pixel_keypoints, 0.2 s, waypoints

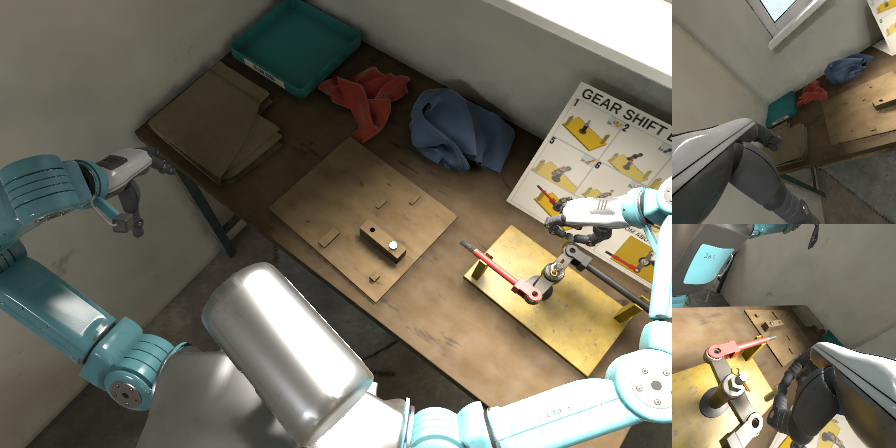R 434 24 917, 5 44 90, -90 -37 23, 5, tips 18 33 106, 20 60 108, 7 45 62. L -297 -41 791, 6 45 89, -24 87 -42, 96, tips 15 12 123, 21 -106 124, 4 -106 125. Base. Camera 1830, -5 -45 -89

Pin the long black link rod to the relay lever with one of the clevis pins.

R769480503746527503736521502t501508496i501490495m500500500 L284396502302507501331417501 B500500500
